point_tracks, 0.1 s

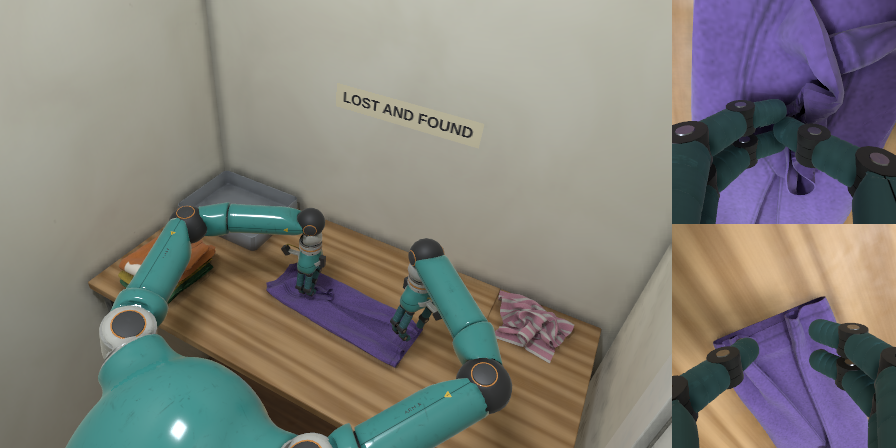R 182 248 1246, -3 78 63, -82 34 -46, 34, tips 0 -26 146, 12 25 147, -12 25 147. L -71 178 1446, -3 78 63, 43 -55 71, 0, tips 0 2 139, 12 -7 142, -12 -5 142. Base. Camera 1885, 4 -78 -63
0: (418.1, 292.0, 1.170)
1: (419.8, 322.2, 1.258)
2: (402.8, 331.8, 1.233)
3: (0.000, -0.026, 0.146)
4: (0.012, 0.025, 0.147)
5: (-0.012, 0.025, 0.147)
10: (309.6, 255.2, 1.371)
11: (311.2, 284.9, 1.453)
12: (307.8, 289.6, 1.439)
13: (0.000, 0.002, 0.139)
14: (0.012, -0.007, 0.142)
15: (-0.012, -0.005, 0.142)
base: (0.000, 0.000, 0.000)

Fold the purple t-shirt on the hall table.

0: (418.2, 292.0, 1.170)
1: (419.8, 322.2, 1.258)
2: (402.8, 331.8, 1.233)
3: (0.000, -0.025, 0.146)
4: (0.012, 0.024, 0.147)
13: (0.000, -0.012, 0.132)
14: (0.012, 0.006, 0.137)
15: (-0.012, 0.007, 0.137)
